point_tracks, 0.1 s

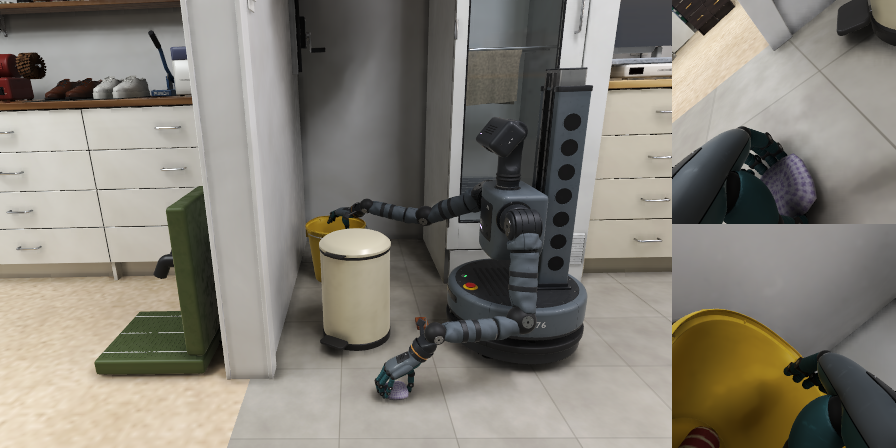R 11 19 2107, -20 76 62, -69 -55 46, 96, tips 15 -14 122, 21 105 125, 4 105 125, -12 103 122, -28 101 104. L 181 491 1362, 2 94 33, 100 -3 2, 62, tips 15 -10 125, 21 -87 125, 4 -89 125, -12 -86 121, -27 -85 110. Camera 898, -3 -95 -30
0: (342.7, 206.7, 2.033)
1: (346.2, 234.1, 2.080)
2: (328.7, 220.1, 2.134)
3: (0.015, -0.014, 0.122)
4: (0.021, 0.105, 0.125)
5: (0.004, 0.105, 0.125)
6: (-0.012, 0.103, 0.122)
7: (-0.028, 0.101, 0.104)
10: (396.3, 353.4, 1.322)
11: (409.2, 386.8, 1.363)
12: (381.8, 388.0, 1.361)
13: (0.015, -0.010, 0.125)
14: (0.021, -0.087, 0.125)
15: (0.004, -0.089, 0.125)
16: (-0.012, -0.086, 0.121)
17: (-0.027, -0.085, 0.110)

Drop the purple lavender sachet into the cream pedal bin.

0: (343.8, 201.3, 2.015)
1: (347.3, 229.1, 2.062)
2: (329.0, 215.5, 2.113)
3: (0.015, -0.013, 0.123)
4: (0.021, 0.105, 0.124)
5: (0.004, 0.107, 0.125)
6: (-0.012, 0.107, 0.122)
7: (-0.028, 0.104, 0.102)
10: (396.6, 350.7, 1.318)
11: (400.4, 384.7, 1.358)
12: (391.3, 385.1, 1.357)
13: (0.018, -0.047, 0.116)
14: (0.020, -0.060, 0.121)
15: (0.004, -0.078, 0.124)
16: (-0.012, -0.079, 0.121)
17: (-0.028, -0.083, 0.109)
